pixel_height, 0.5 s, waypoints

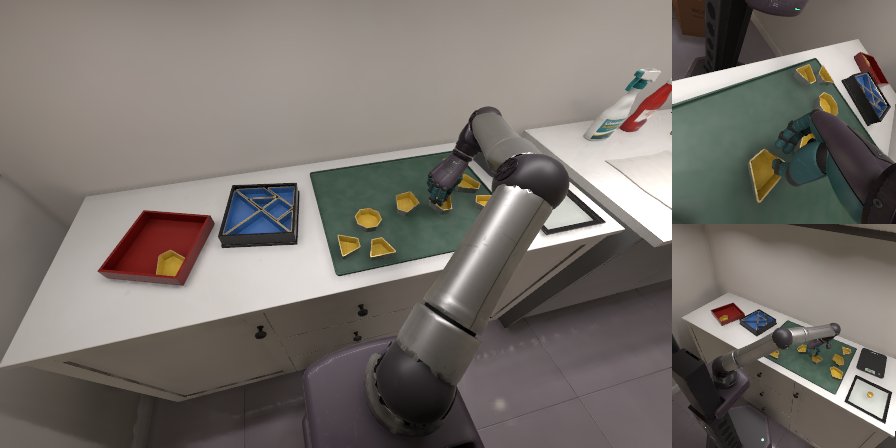R 330 588 581, 11 99 8, -80 14 -59, 14, tips 15 32 124, 24 62 125, 6 61 125, -10 40 66, -21 39 59. Base. Camera 652, 0 77 63, 100 0 0

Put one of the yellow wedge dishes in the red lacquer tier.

R436206028501500499501t500500500i500500500m500500500r500500499l500500500 B500500500
